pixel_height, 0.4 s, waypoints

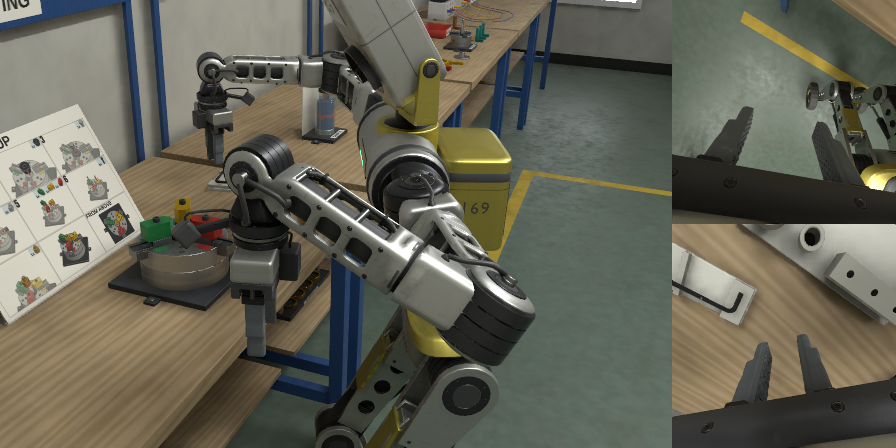R -268 613 1658, 0 100 0, 54 0 -84, 28. L -78 504 768, 0 100 0, 10 0 100, 62. Base. Camera 725, 1 43 90, 100 -2 0

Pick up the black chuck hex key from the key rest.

R221152089501432501500 B500500500
